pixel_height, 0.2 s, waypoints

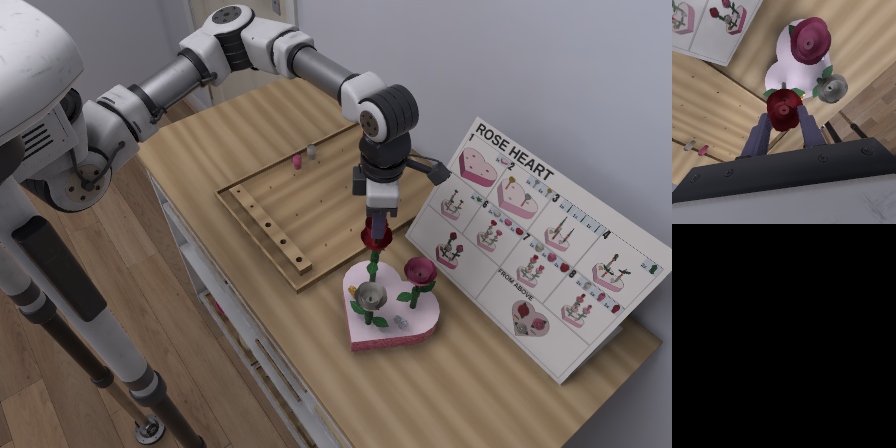R 69 637 549, -1 100 0, -3 0 -100, 38. Base. Camera 858, 0 76 65, 100 0 0

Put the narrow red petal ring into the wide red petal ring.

R376223215500500500490 B500500500
